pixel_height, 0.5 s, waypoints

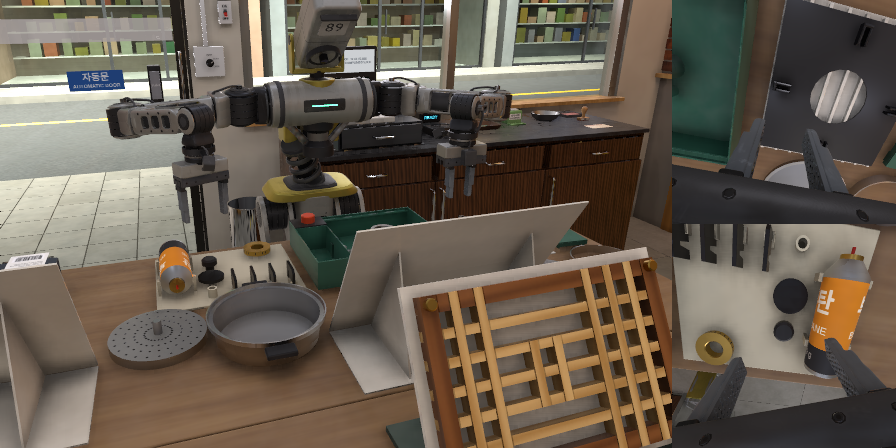R -296 418 1153, 0 100 0, -77 0 -64, 82. L 300 419 1295, 0 100 0, 95 0 30, 40. Base. Camera 564, 0 36 93, 100 1 0

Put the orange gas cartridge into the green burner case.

R168224135501543500500 L458191145 B500500500
